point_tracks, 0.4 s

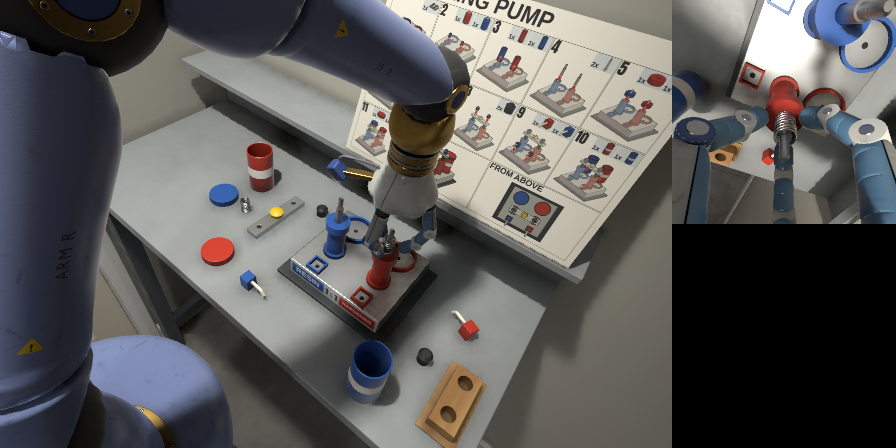R 80 26 588, -8 68 73, 68 -50 54, 31, tips 0 -24 147, 20 12 147, -21 12 146. Base. Camera 589, 8 -68 -73
0: (404.5, 179.7, 0.501)
1: (377.2, 249.3, 0.574)
2: (397.7, 231.7, 0.602)
3: (0.000, -0.024, 0.147)
4: (0.020, 0.012, 0.147)
5: (-0.021, 0.012, 0.146)
base: (0.000, 0.000, 0.000)

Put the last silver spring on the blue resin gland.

0: (411.0, 156.9, 0.474)
1: (381.5, 233.1, 0.547)
2: (402.7, 215.1, 0.575)
